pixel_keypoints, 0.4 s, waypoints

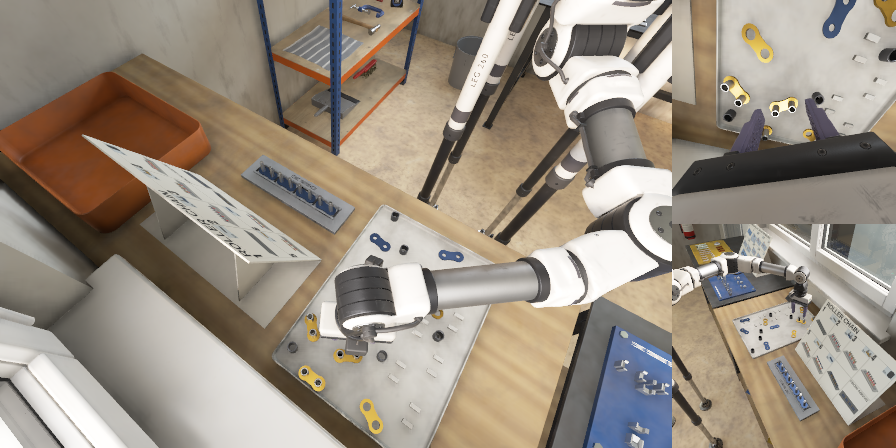R 32 200 566, 0 50 86, 100 7 -4, 58. Base. Camera 1473, 0 -51 -86

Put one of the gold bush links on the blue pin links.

R514664515491683509532685513 B500500500
